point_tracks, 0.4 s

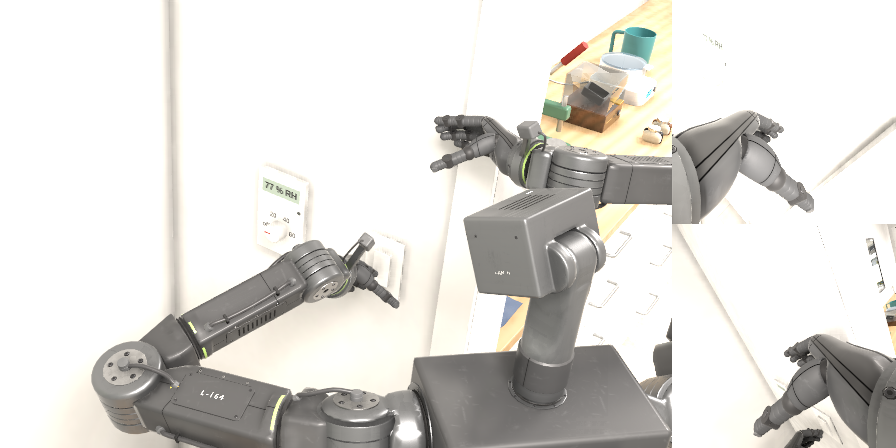R 141 -109 1315, -95 12 29, 14 -65 75, 81, tips 13 -10 103, 18 89 104, 3 89 105, -11 90 102, -24 88 86. L 73 102 1539, 74 47 49, 32 39 -86, 81, tips 13 10 103, 18 -89 104, 3 -90 105, -11 -90 102, -24 -88 86. Camera 2081, 7 -85 -51
0: (528.0, 129.9, 1.281)
1: (436.7, 165.4, 1.278)
2: (441.2, 121.9, 1.353)
3: (0.013, -0.010, 0.103)
4: (0.018, 0.089, 0.104)
5: (0.003, 0.089, 0.105)
6: (-0.011, 0.090, 0.102)
7: (-0.024, 0.088, 0.086)
10: (324.9, 253.0, 1.480)
11: (392.7, 301.9, 1.495)
12: (369.8, 273.8, 1.582)
13: (0.013, 0.010, 0.103)
14: (0.018, -0.089, 0.104)
15: (0.003, -0.090, 0.105)
16: (-0.011, -0.090, 0.102)
17: (-0.024, -0.088, 0.086)

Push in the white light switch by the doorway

0: (528.1, 130.0, 1.281)
1: (436.7, 165.4, 1.278)
2: (441.3, 121.9, 1.353)
10: (329.6, 249.6, 1.489)
11: (396.9, 298.2, 1.504)
12: (373.8, 270.3, 1.591)
